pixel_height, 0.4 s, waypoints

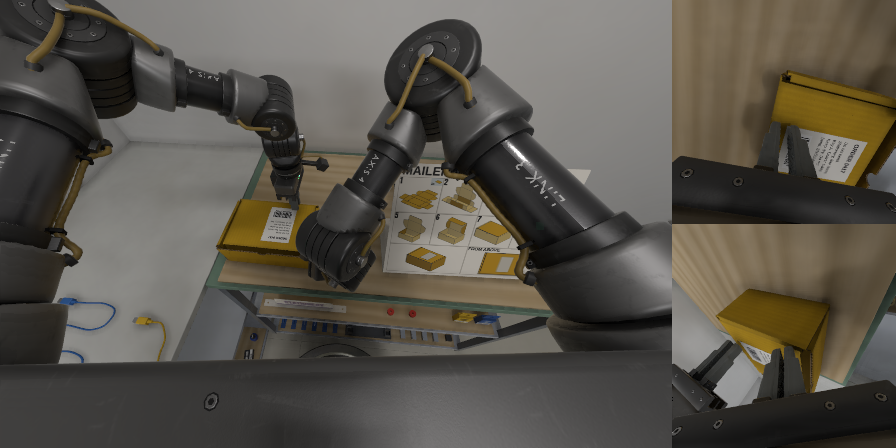R -70 491 284, -43 70 56, -5 61 -79, 3. L -116 489 422, 0 100 0, -10 0 -100, 11. Base. Head -1 54. Camera 605, 0 81 58, 100 0 0

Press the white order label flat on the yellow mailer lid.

R307245113499500500504 L302193113500500499500 B500500500
